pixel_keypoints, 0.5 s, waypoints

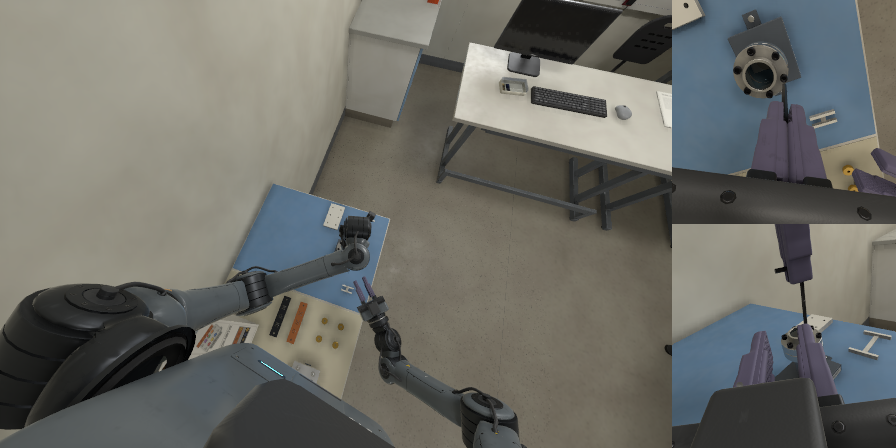R 88 209 808, -41 -86 30, 91 -38 14, 24. L 59 83 823, 0 33 94, 66 71 -25, 4. Base. Camera 1013, 0 -33 -94

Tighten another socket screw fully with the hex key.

R538634500 L516523533515537530513532527 B500500500
